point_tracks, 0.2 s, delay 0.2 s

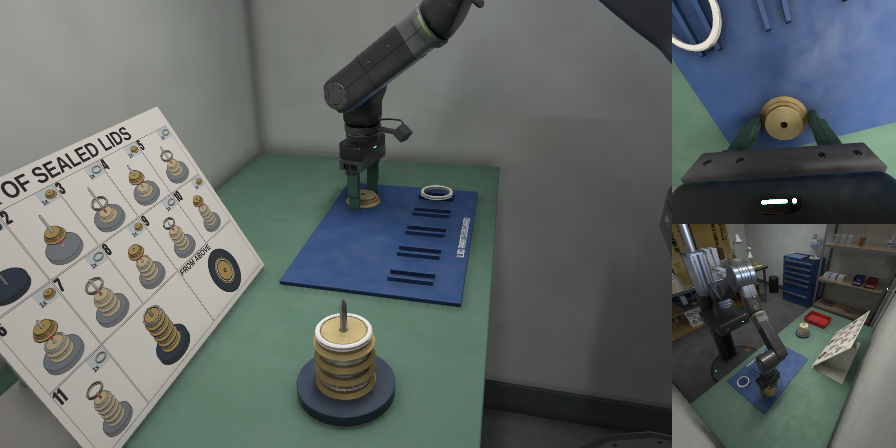R 56 -55 1119, 4 90 44, -48 40 -78, 69. Base. Camera 1226, -4 -90 -44
0: (361.9, 138.1, 1.067)
1: (372.4, 187.8, 1.154)
2: (352.8, 203.7, 1.084)
base: (0.000, 0.000, 0.000)

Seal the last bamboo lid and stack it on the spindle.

0: (362.0, 138.1, 1.067)
1: (373.5, 187.0, 1.158)
2: (351.5, 204.8, 1.080)
